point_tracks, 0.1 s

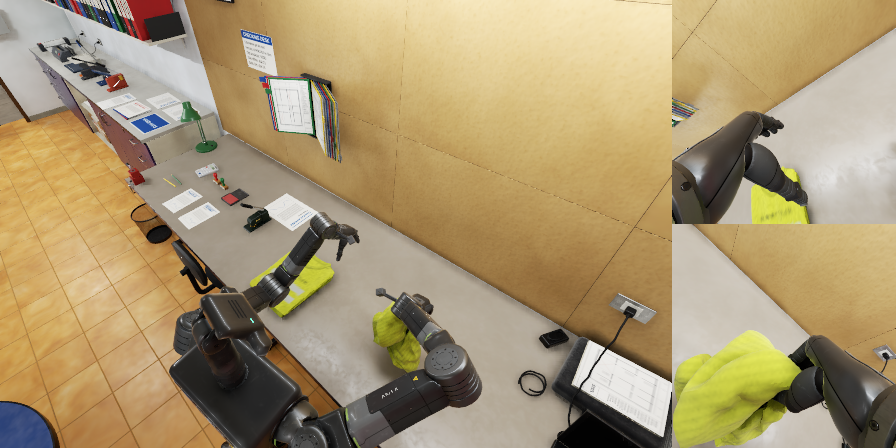R 272 323 1218, 6 73 68, 62 -56 55, 11, tips 15 24 125, 22 51 126, 2 49 126, -12 48 122, -28 86 110. L 45 96 1338, 6 73 68, -62 56 -55, 96, tips 15 12 123, 21 -106 124, 4 -106 125, -13 -107 122, -28 -104 102. Base. Camera 1359, -6 -73 -68
0: (415.7, 295.0, 1.137)
1: (410.2, 318.3, 1.210)
2: (414.6, 312.1, 1.227)
3: (0.015, 0.024, 0.125)
4: (0.022, 0.051, 0.126)
5: (0.002, 0.049, 0.126)
6: (-0.012, 0.048, 0.122)
7: (-0.028, 0.086, 0.110)
10: (345.6, 225.2, 1.257)
11: (337.5, 257.1, 1.306)
12: (355.6, 239.1, 1.370)
13: (0.015, 0.012, 0.123)
14: (0.021, -0.106, 0.124)
15: (0.004, -0.106, 0.125)
16: (-0.013, -0.107, 0.122)
17: (-0.028, -0.104, 0.102)
base: (0.000, 0.000, 0.000)

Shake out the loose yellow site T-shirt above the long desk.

0: (415.8, 294.9, 1.136)
1: (411.0, 317.2, 1.212)
2: (413.9, 313.1, 1.223)
3: (0.020, 0.070, 0.105)
4: (0.019, 0.026, 0.114)
5: (0.006, 0.036, 0.119)
6: (-0.012, 0.047, 0.121)
7: (-0.027, 0.088, 0.109)
10: (345.7, 225.0, 1.257)
11: (337.6, 257.0, 1.306)
12: (355.7, 239.0, 1.370)
